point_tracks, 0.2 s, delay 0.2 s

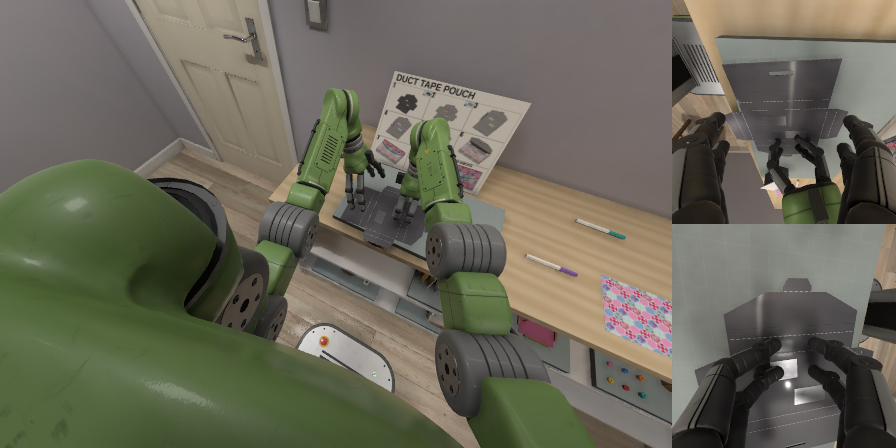R 223 -39 738, -2 68 73, -41 66 -63, 28, tips 18 -10 146, 18 35 147, -18 36 147, -18 -8 146. L 98 -106 702, 35 65 68, 49 -74 46, 126, tips 19 74 146, 18 -74 146, -18 -74 147, -18 74 147. Base. Camera 648, 0 -52 -85
0: (414.1, 180.6, 0.650)
1: (405.5, 206.3, 0.753)
2: (402.2, 215.7, 0.722)
3: (0.018, -0.010, 0.146)
4: (0.018, 0.035, 0.147)
5: (-0.018, 0.036, 0.147)
6: (-0.018, -0.008, 0.146)
10: (355.5, 155.5, 0.621)
11: (376.4, 173.3, 0.736)
12: (356.3, 205.3, 0.669)
13: (0.019, 0.074, 0.146)
14: (0.018, -0.074, 0.146)
15: (-0.018, -0.074, 0.147)
16: (-0.018, 0.074, 0.147)
base: (0.000, 0.000, 0.000)

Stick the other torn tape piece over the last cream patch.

0: (414.4, 179.6, 0.644)
1: (406.0, 205.7, 0.747)
2: (402.7, 215.2, 0.716)
3: (0.018, -0.010, 0.147)
4: (0.018, 0.035, 0.146)
5: (-0.018, 0.036, 0.146)
6: (-0.018, -0.013, 0.148)
10: (355.5, 155.5, 0.622)
11: (376.4, 173.3, 0.736)
12: (356.4, 205.3, 0.669)
14: (0.018, -0.073, 0.147)
16: (-0.018, 0.073, 0.147)
